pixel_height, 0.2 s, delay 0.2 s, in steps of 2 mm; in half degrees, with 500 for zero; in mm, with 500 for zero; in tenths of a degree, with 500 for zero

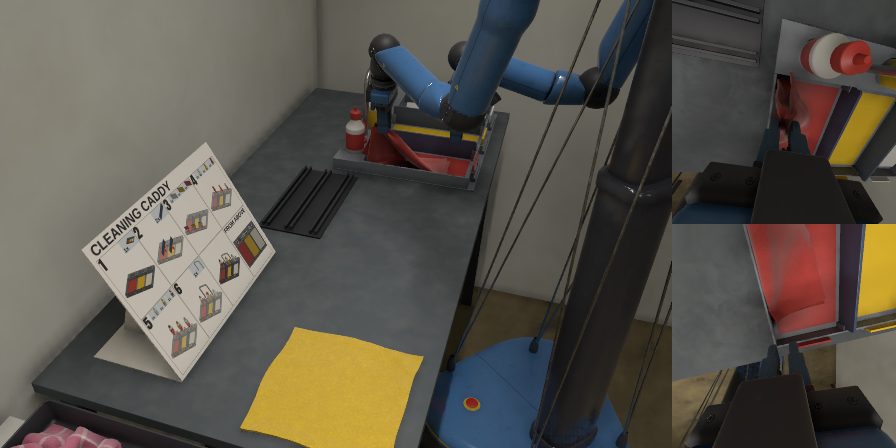R 316 741 1510, 4 99 10, 33 -10 94, 16. L 131 741 1572, 5 99 10, 32 -11 94, 16. Base. Camera 1708, 0 56 83, 100 0 0

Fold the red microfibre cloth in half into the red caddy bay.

R455136483500500500528 L383126483500500500492 B500500500
